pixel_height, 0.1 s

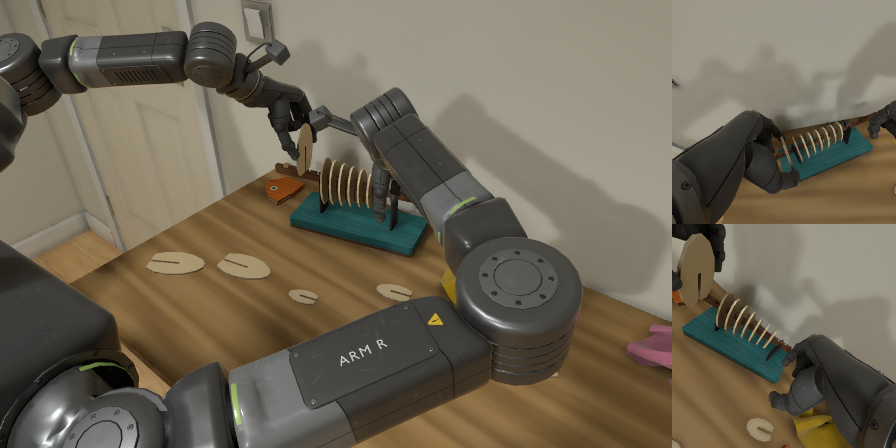R 68 477 707, -9 100 4, 44 1 90, 28, tips 15 17 124, 15 77 126, 6 43 74, -10 41 66, -21 39 59. L -71 418 818, 31 94 -15, -43 0 -90, 32, tips 15 -13 124, 15 -78 125, 6 -43 69, -10 -41 62, -22 -40 56. Base. Camera 604, -2 59 81, 100 4 0

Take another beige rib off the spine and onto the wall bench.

R385180146509500517499t500500500i500500500m500500500r500500500l500500500 L300146183501500503485t500497500i500504500m500500501r500500500l501500500 B500500500
